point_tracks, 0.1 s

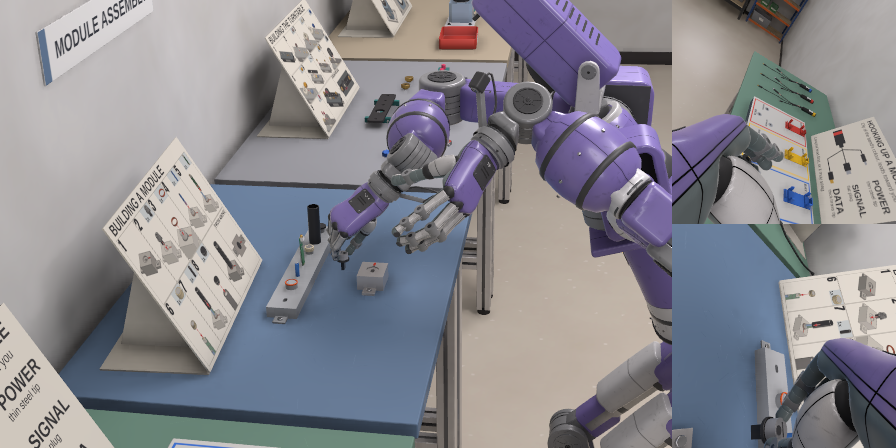R 13 52 2071, -25 67 70, -79 28 -55, 7, tips 15 31 124, 16 61 125, 7 44 63, -10 43 56. L 89 -25 1534, -87 37 32, 1 -64 77, 96, tips 15 12 123, 21 -106 124, 4 -106 125, -13 -107 122. Base. Camera 988, -5 -91 -41
0: (359.3, 207.3, 1.987)
1: (347.6, 249.0, 2.078)
2: (336.2, 253.3, 2.063)
3: (0.015, 0.031, 0.124)
4: (0.016, 0.061, 0.125)
5: (0.007, 0.044, 0.063)
6: (-0.010, 0.043, 0.056)
10: (479.7, 170.7, 1.496)
11: (398.1, 178.8, 1.579)
12: (401.4, 232.0, 1.490)
13: (0.015, 0.012, 0.123)
14: (0.021, -0.106, 0.124)
15: (0.004, -0.106, 0.125)
16: (-0.013, -0.107, 0.122)
base: (0.000, 0.000, 0.000)

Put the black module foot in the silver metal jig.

0: (378.8, 203.1, 2.007)
1: (366.3, 245.4, 2.097)
2: (358.0, 248.7, 2.086)
3: (0.016, 0.039, 0.121)
4: (0.017, 0.052, 0.122)
5: (0.006, 0.044, 0.063)
6: (-0.010, 0.042, 0.056)
10: (479.7, 171.2, 1.497)
11: (398.2, 179.4, 1.580)
12: (401.5, 232.6, 1.490)
